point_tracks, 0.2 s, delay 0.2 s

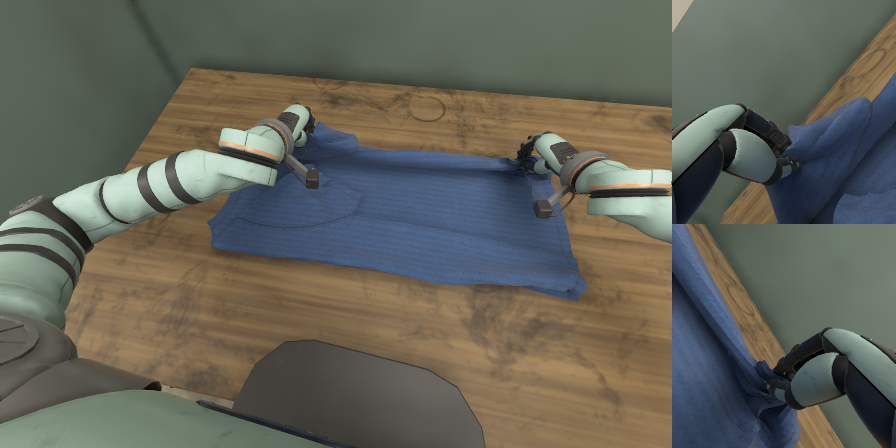R 366 -120 569, 9 7 99, -18 -98 8, 3, tips 16 35 103, 18 50 105, 4 51 104. L -56 -164 557, 12 7 99, -24 97 -4, 0, tips 13 -36 103, 17 -49 105, 4 -49 104. Base. Head 14 52. Camera 511, -4 -48 -88
0: (567.6, 139.5, 0.450)
1: (526.0, 166.7, 0.568)
2: (523.3, 155.4, 0.570)
3: (0.016, 0.035, 0.103)
4: (0.018, 0.050, 0.105)
5: (0.004, 0.051, 0.104)
10: (287.9, 107.4, 0.438)
11: (304.0, 141.5, 0.556)
12: (306.7, 131.1, 0.557)
13: (0.013, -0.036, 0.103)
14: (0.017, -0.049, 0.105)
15: (0.004, -0.049, 0.104)
base: (0.000, 0.000, 0.000)
head: (0.243, 0.908)

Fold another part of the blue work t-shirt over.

0: (564.6, 151.9, 0.452)
1: (525.3, 172.2, 0.571)
2: (521.0, 162.8, 0.572)
3: (0.014, 0.045, 0.099)
4: (0.017, 0.041, 0.102)
5: (0.004, 0.050, 0.103)
10: (286.8, 132.3, 0.444)
11: (302.6, 157.7, 0.564)
12: (305.5, 147.7, 0.563)
13: (0.014, -0.046, 0.099)
14: (0.017, -0.039, 0.101)
15: (0.004, -0.046, 0.103)
head: (0.242, 0.908)
